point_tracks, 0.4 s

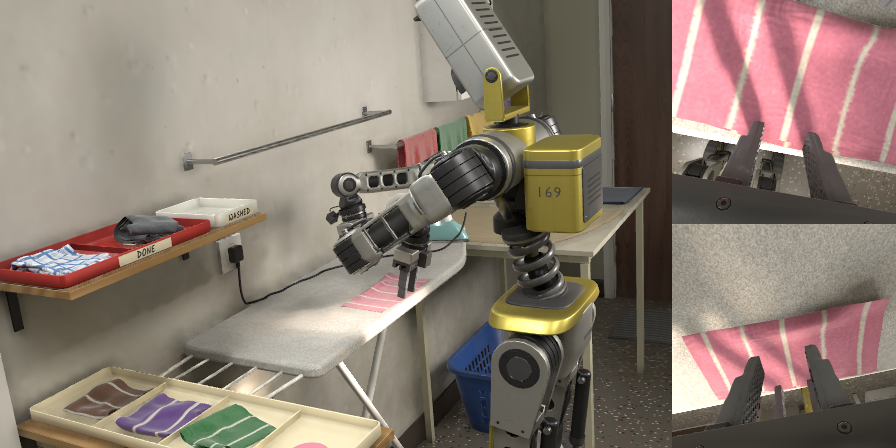R 81 101 1928, 28 95 12, 54 -26 80, 40. L 174 162 1880, -11 93 36, 53 -26 81, 38. Base. Camera 1513, -10 -97 -24
0: (353.9, 217.8, 1.913)
1: (360.9, 266.7, 1.903)
2: (372.8, 259.6, 1.952)
10: (412.7, 244.2, 1.836)
11: (411.1, 285.0, 1.903)
12: (400.3, 292.6, 1.856)
base: (0.000, 0.000, 0.000)

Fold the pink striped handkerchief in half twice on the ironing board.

0: (353.9, 217.8, 1.914)
1: (360.9, 266.7, 1.904)
2: (372.8, 259.6, 1.952)
10: (412.5, 243.6, 1.836)
11: (411.1, 284.5, 1.902)
12: (400.2, 292.1, 1.856)
